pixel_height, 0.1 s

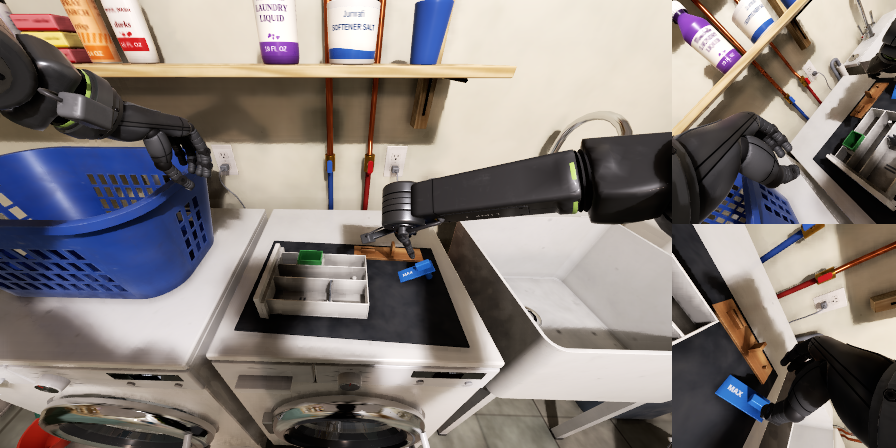R 174 359 406, 42 91 -1, 3 0 100, 56, tips 13 5 104, 18 73 105, 3 74 106, -11 74 103, -23 74 92. L -212 143 315, 7 98 18, -32 19 -93, 18, tips 13 -24 105, 18 -55 105, 4 -55 105, -10 -55 102, -23 -57 91. Base. Camera 480, 0 59 81, 100 0 0

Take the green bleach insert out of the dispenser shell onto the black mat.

R378242120501501514501t500500500i500500500m500501500r500501500l500502499 L194175337500500500501t501500500i501500500m500500500 B500500500
